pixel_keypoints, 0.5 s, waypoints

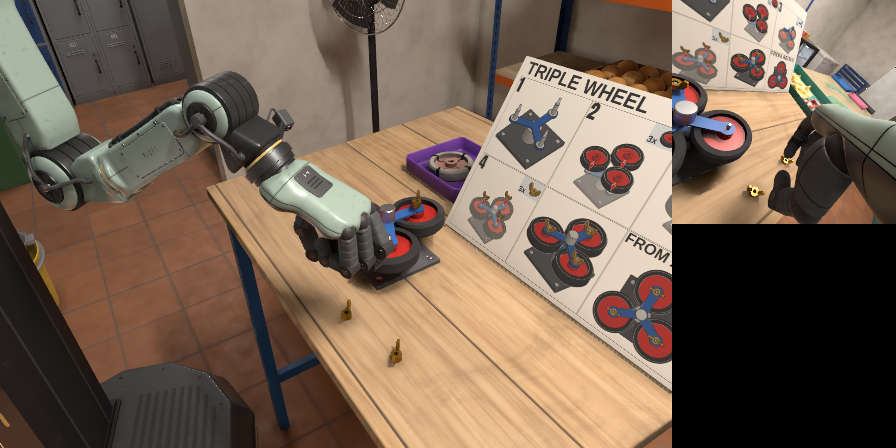R 15 60 689, 15 83 54, 87 15 -47, 10, tips 22 36 128, 23 77 130, 8 52 89, -13 48 80. Camera 1377, -9 -82 -57

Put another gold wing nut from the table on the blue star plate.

R490514528496616526514623526t500500500i500500500m500501500r500500500
